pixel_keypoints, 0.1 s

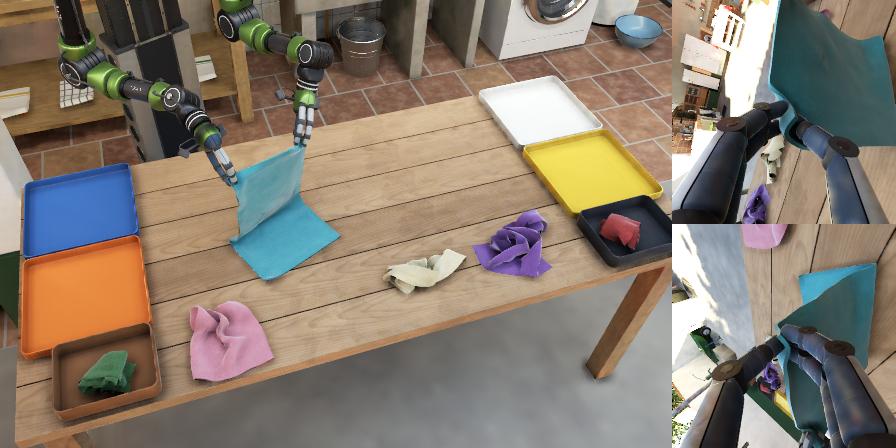R -267 -118 1605, 46 84 28, -39 -10 92, 0, tips 0 -7 147, 12 5 147, -12 5 148. L -97 -227 1702, -8 96 -25, -35 21 91, 0, tips 0 8 147, 12 -4 148, -12 -6 148. Base. Camera 1393, 0 -67 -74

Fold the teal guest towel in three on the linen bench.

R383389493406451499404450498t500512495i500491496m500491496 L475331494470394498474391498t500488495i500510496m500509496 B500500500
